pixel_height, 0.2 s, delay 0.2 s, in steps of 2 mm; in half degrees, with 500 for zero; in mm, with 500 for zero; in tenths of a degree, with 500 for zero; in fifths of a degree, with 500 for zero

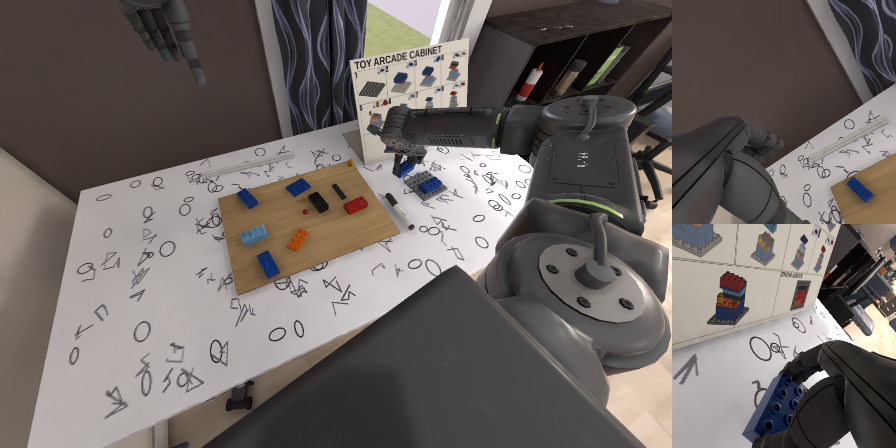R 198 499 561, -1 100 0, 74 1 67, 57, tips 12 6 105, 19 77 106, 4 76 105, -8 35 47, -18 35 43. L -212 159 397, 0 100 0, 55 0 -84, 81, tips 13 10 103, 18 -89 104, 3 -90 105, -11 -90 102, -24 -88 86. Base. Head -33 55. Camera 1279, 0 82 58, 100 0 0

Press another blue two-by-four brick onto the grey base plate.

R421166386501518500485t502542487i499482499m500473494r500499500l500499501 L189062560
